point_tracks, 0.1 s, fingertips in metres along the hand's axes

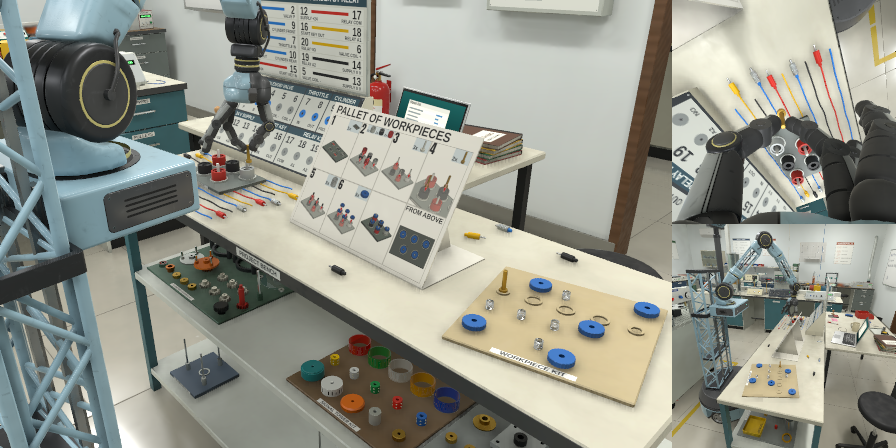R -221 -201 1472, -6 92 38, -97 3 -23, 3, tips 0 -16 176, 30 100 173, 0 11 178, -30 105 172. Base. Camera 566, -1 -91 -41
0: (246.1, 93.4, 1.426)
1: (250.9, 141.9, 1.474)
2: (241.4, 142.0, 1.469)
3 thumb: (0.000, -0.016, 0.176)
4 index: (0.030, 0.100, 0.173)
5 middle: (0.000, 0.011, 0.178)
6 ring: (-0.030, 0.105, 0.172)
base: (0.000, 0.000, 0.000)

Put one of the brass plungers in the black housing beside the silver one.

0: (238.2, 88.5, 1.493)
1: (242.4, 134.9, 1.542)
2: (234.6, 135.0, 1.537)
3 thumb: (0.000, -0.011, 0.174)
4 index: (0.030, 0.101, 0.173)
5 middle: (0.000, 0.003, 0.175)
6 ring: (-0.030, 0.110, 0.168)
